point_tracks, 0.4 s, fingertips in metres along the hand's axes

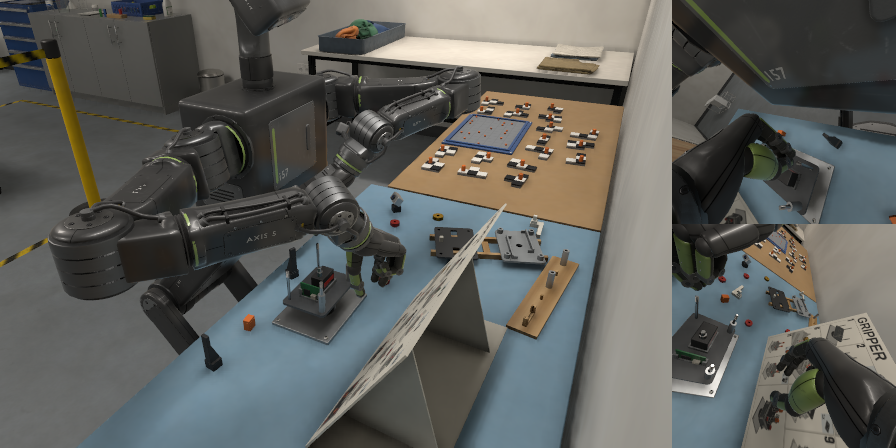R 58 101 860, 1 87 50, 70 -36 61, 31, tips 15 24 125, 24 70 125, 6 69 125, -10 40 66, -21 39 59. L -40 6 1024, -2 88 48, 94 -15 32, 0, tips 15 -41 124, 24 -50 126, 6 -50 125, -9 -41 61, -21 -40 55. Base. Camera 673, -2 -87 -50
0: (370.3, 221.2, 0.800)
1: (358.9, 289.0, 0.844)
2: (378.6, 276.0, 0.875)
3 thumb: (0.015, 0.024, 0.125)
4 index: (0.024, 0.070, 0.125)
5 middle: (0.006, 0.069, 0.125)
6 ring: (-0.010, 0.040, 0.066)
7 little: (-0.021, 0.039, 0.059)
10: (315.4, 171.3, 0.967)
11: (320.0, 225.3, 1.028)
12: (310.6, 226.8, 1.021)
13 thumb: (0.015, -0.041, 0.124)
14 index: (0.024, -0.050, 0.126)
15 middle: (0.006, -0.050, 0.125)
16 ring: (-0.009, -0.041, 0.061)
17 little: (-0.021, -0.040, 0.055)
base: (0.000, 0.000, 0.000)

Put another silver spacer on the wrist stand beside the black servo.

0: (370.4, 221.2, 0.800)
1: (358.9, 289.0, 0.844)
2: (378.6, 276.0, 0.875)
10: (329.0, 169.4, 0.964)
11: (332.7, 223.5, 1.026)
12: (323.6, 225.2, 1.019)
13 thumb: (0.015, -0.036, 0.124)
14 index: (0.024, -0.054, 0.125)
15 middle: (0.006, -0.057, 0.125)
16 ring: (-0.010, -0.041, 0.062)
17 little: (-0.021, -0.040, 0.056)
